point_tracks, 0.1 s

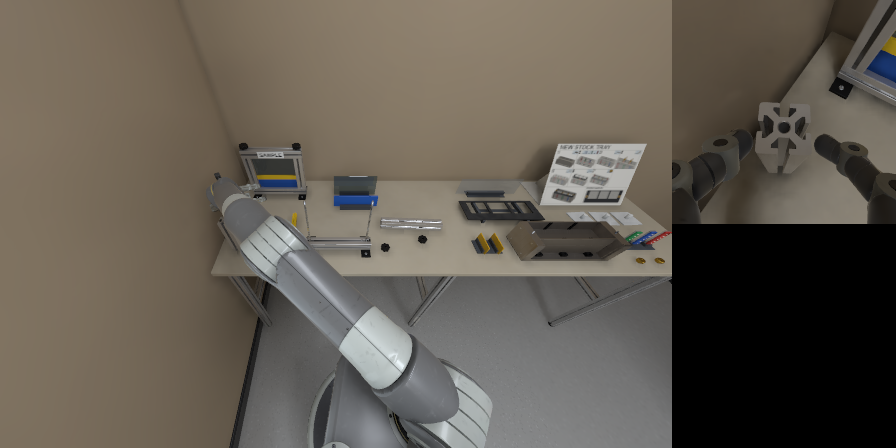R -442 -90 959, -35 1 94, 87 -38 33, 56, tips 0 -41 176, 30 124 157, 0 38 178, -30 124 157. Base. Camera 821, 0 -65 -76
0: (229.0, 198.7, 0.846)
1: (222.6, 205.0, 0.947)
2: (240.6, 198.9, 0.971)
3: (0.000, -0.041, 0.176)
4: (0.030, 0.124, 0.157)
5: (0.000, 0.038, 0.178)
6: (-0.030, 0.124, 0.157)
base: (0.000, 0.000, 0.000)

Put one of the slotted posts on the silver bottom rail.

0: (229.4, 199.3, 0.854)
1: (225.4, 204.5, 0.958)
2: (238.2, 200.2, 0.975)
3: (0.000, -0.028, 0.176)
4: (0.030, 0.125, 0.157)
5: (0.000, 0.026, 0.178)
6: (-0.030, 0.125, 0.157)
